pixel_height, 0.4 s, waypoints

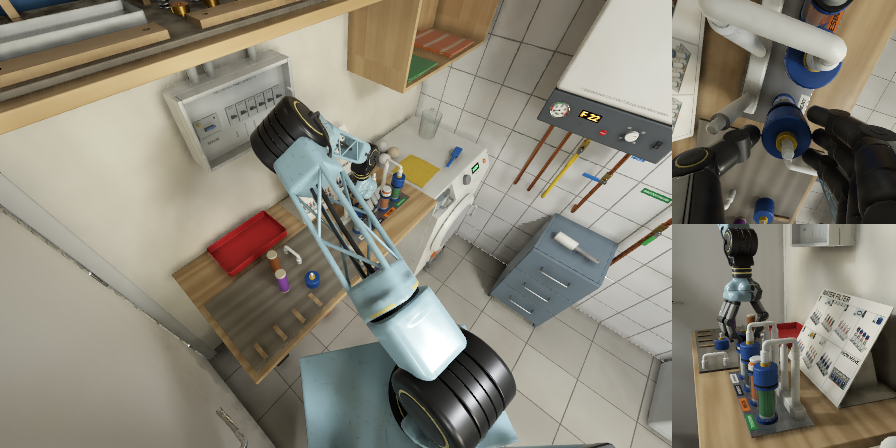R 98 889 792, 3 100 1, 88 -2 -48, 64, tips 0 -42 176, 30 35 177, 0 46 178, -30 36 177. Camera 1045, 0 78 62, 100 0 0

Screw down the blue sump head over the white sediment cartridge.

R359206157500500501504t500496500i500508501m500499500r500508501
